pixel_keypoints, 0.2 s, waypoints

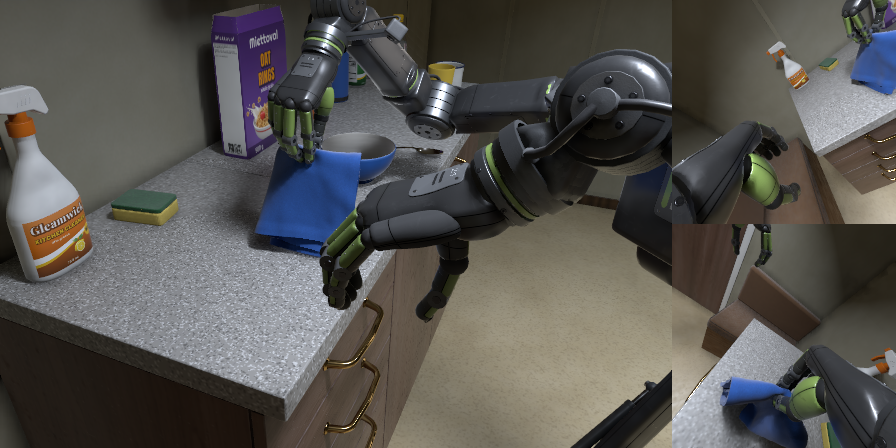R -40 -103 783, -4 89 45, -47 38 -80, 4, tips 13 31 125, 19 50 125, 4 51 126, -13 47 122, -28 49 109. L 45 59 457, -16 83 54, 93 30 -19, 49, tips 14 -15 124, 21 -79 125, 3 -79 125, -12 -80 122, -28 -82 109. Camera 453, 0 -87 -49

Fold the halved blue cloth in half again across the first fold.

R438251393443388397435395399t504526491i501485494m501492496r500500500l500500500 L588414497594622497512579499t500499500i500500500m500500500r500500500l500501500
